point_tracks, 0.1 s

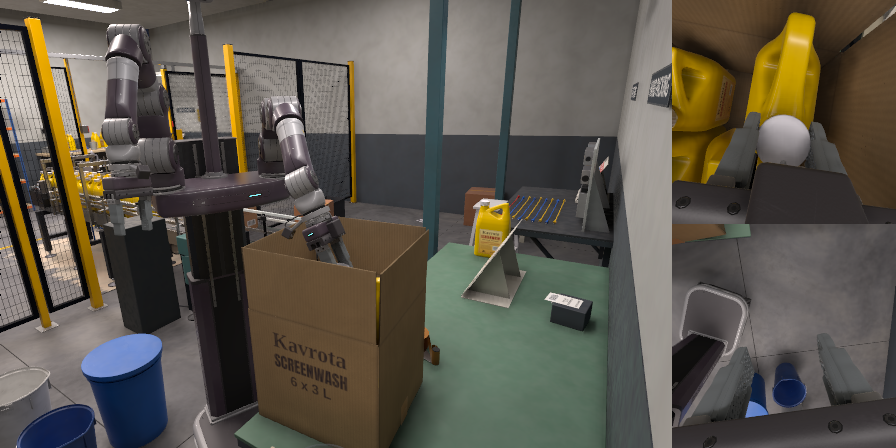R -486 9 949, 5 99 16, -48 16 -86, 60. L 12 109 920, 41 91 3, -50 25 -83, 45. Base. Camera 806, -3 -96 -29
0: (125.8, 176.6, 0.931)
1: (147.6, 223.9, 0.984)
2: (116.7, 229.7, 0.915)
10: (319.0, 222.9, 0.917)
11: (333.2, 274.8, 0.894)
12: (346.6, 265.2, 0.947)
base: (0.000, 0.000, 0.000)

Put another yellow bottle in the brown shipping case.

0: (125.4, 176.1, 0.933)
1: (147.1, 223.4, 0.986)
2: (116.3, 229.1, 0.917)
10: (313.6, 231.3, 0.929)
11: (327.8, 282.1, 0.909)
12: (339.3, 274.0, 0.954)
